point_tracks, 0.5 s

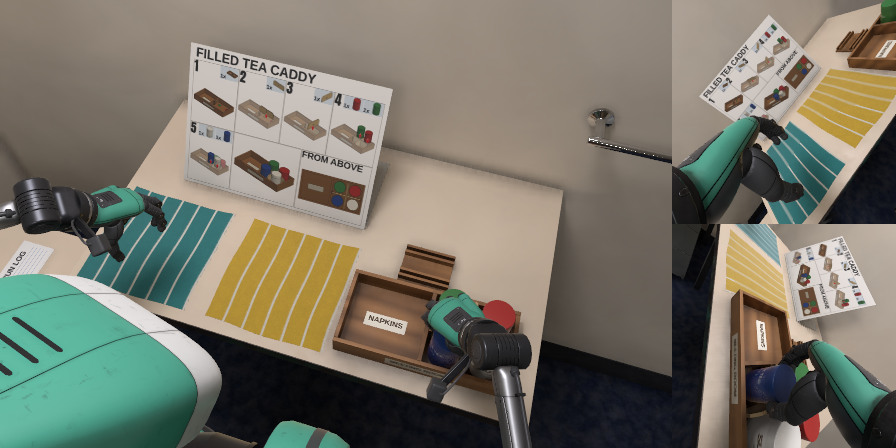R 195 195 1057, 21 43 88, -57 -68 47, 51, tips 16 12 124, 24 79 125, 6 78 125, -10 43 56, -22 42 51. L -341 25 1064, 0 56 83, -63 64 -43, 70, tips 15 -4 125, 24 -89 125, 6 -89 126, -10 -41 66, -22 -39 60. Base. Camera 1072, 0 -57 -82
0: (444.5, 316.2, 0.951)
1: (462.3, 352.7, 1.040)
2: (435.0, 321.1, 1.074)
3: (0.016, 0.012, 0.124)
4: (0.024, 0.079, 0.125)
5: (0.006, 0.078, 0.125)
6: (-0.010, 0.043, 0.056)
7: (-0.022, 0.042, 0.051)
10: (117.2, 196.1, 0.965)
11: (117.3, 254.9, 1.045)
12: (157.4, 221.2, 1.084)
13: (0.015, -0.004, 0.125)
14: (0.024, -0.089, 0.125)
15: (0.006, -0.089, 0.126)
16: (-0.010, -0.041, 0.066)
17: (-0.022, -0.039, 0.060)
base: (0.000, 0.000, 0.000)

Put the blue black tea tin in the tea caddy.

0: (443.7, 318.9, 0.958)
1: (458.6, 351.6, 1.051)
2: (437.1, 326.5, 1.077)
3: (0.017, 0.026, 0.122)
4: (0.023, 0.072, 0.125)
5: (0.006, 0.072, 0.124)
6: (-0.010, 0.043, 0.055)
7: (-0.021, 0.041, 0.052)
10: (117.2, 196.1, 0.965)
11: (117.3, 254.8, 1.045)
12: (157.4, 221.2, 1.084)
14: (0.024, -0.088, 0.125)
16: (-0.010, -0.041, 0.065)
17: (-0.021, -0.039, 0.060)
